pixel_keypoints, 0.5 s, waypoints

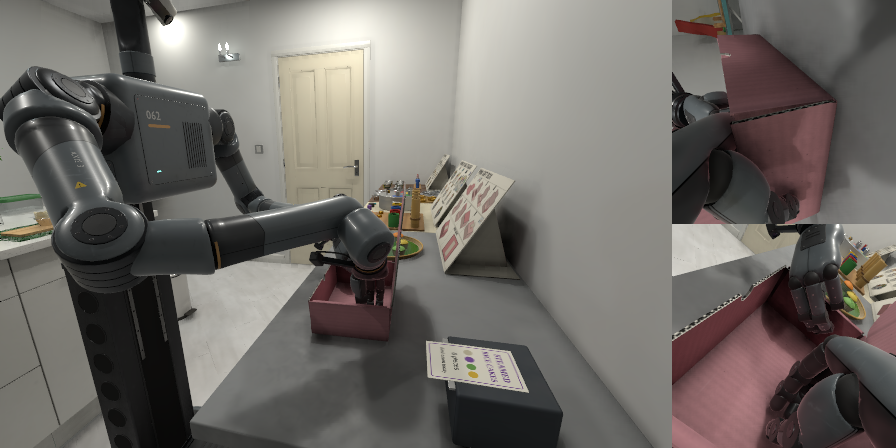R 59 184 651, 3 97 25, 19 -25 95, 6, tips 17 36 123, 25 58 125, 6 58 125, -14 58 121. L 91 123 798, 83 55 -1, 20 -28 94, 5, tips 16 -37 122, 25 -58 123, 6 -58 123, -14 -43 57. Base. Camera 362, -2 -97 -25

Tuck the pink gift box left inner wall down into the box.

R526530482525617478527605488t501498501i500500501m500500500r500501500 L499499479533544492532551482t499502500i500498499m500498500r500500500 B500500500
